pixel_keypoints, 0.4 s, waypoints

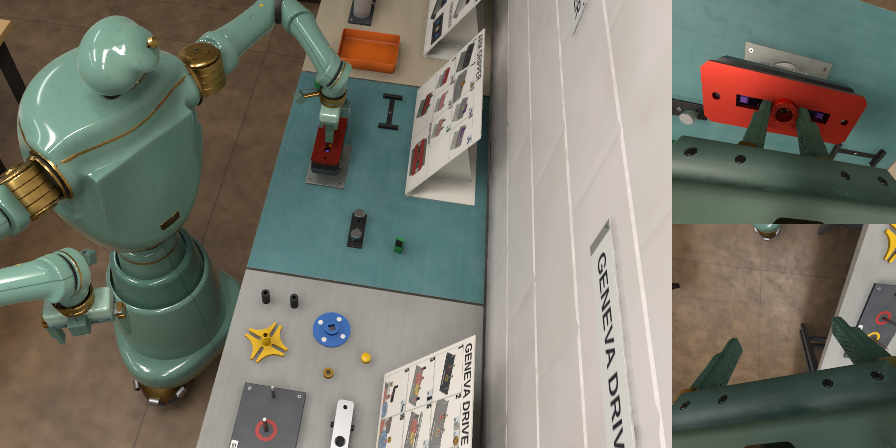R -454 203 1217, -4 58 81, 98 -12 14, 110. L -14 -244 1731, -4 58 82, 15 -80 58, 32. Base. Camera 1407, 4 -58 -82

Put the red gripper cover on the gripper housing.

R241614500 L495317503494362498493369508 B500500500
